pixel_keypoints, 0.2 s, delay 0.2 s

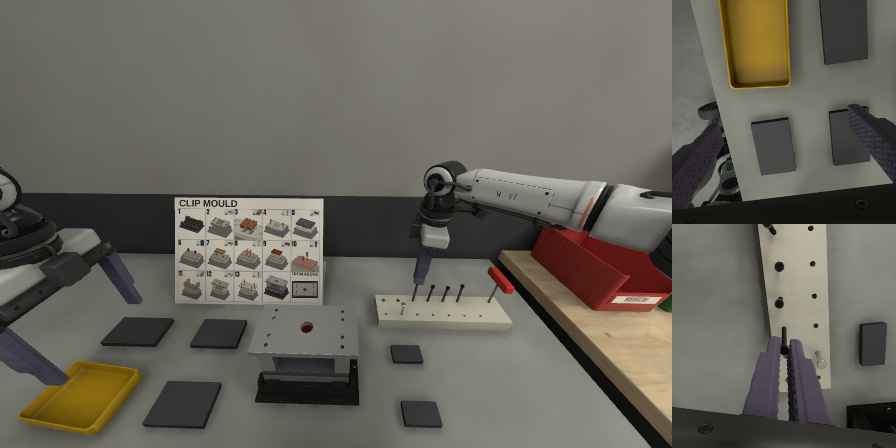R 210 134 566, 0 86 52, -27 50 -83, 8. L -397 180 376, 0 86 52, 3 -52 86, 128. Base. Camera 527, 0 -86 -51

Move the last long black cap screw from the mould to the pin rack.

R591522505580576498581583511 L218581500 B500500500
